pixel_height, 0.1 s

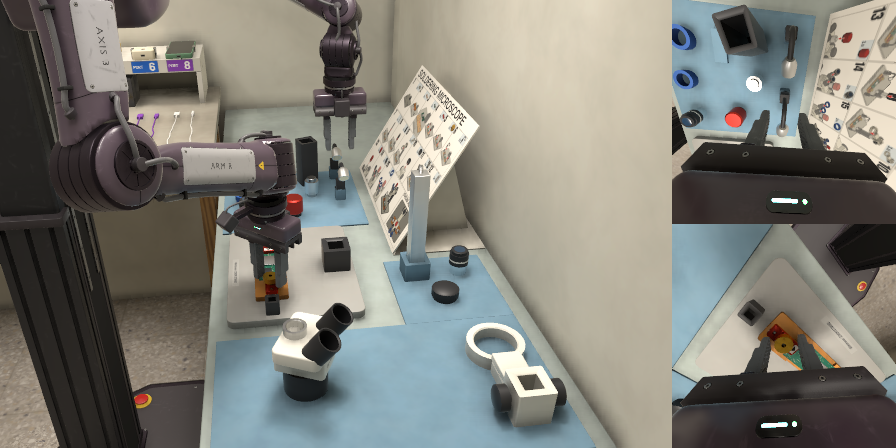R -121 607 897, -1 100 0, -83 -1 55, 39. L 4 518 1285, 0 100 0, 99 0 14, 40. Base. Camera 655, 0 49 87, 100 1 0

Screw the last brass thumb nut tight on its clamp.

R270273049500501500493 L339142138 B500500500
